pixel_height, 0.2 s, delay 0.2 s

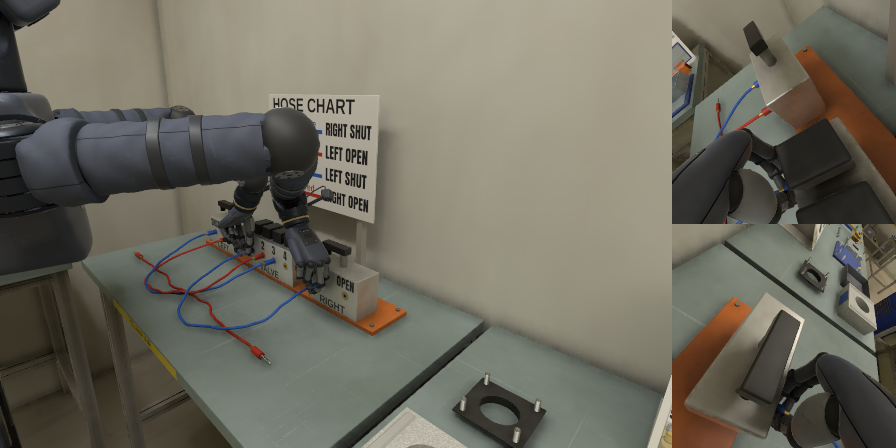R -48 398 776, -10 98 15, 61 18 -77, 5, tips 14 37 124, 25 58 126, 7 57 126, -10 42 56, -22 42 51. L -240 397 972, 14 98 -10, 76 -17 -63, 5, tips 14 -36 124, 25 -57 126, 6 -56 126, -10 -42 56, -22 -41 51. Base. Camera 465, 0 31 95, 100 -1 0

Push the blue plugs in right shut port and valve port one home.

R311283068500500500516t502490500i500508500m499510500r500498510l501498505 L245249068500500500516t501509501i500491500m499489500r500501506l500501505 B500500500
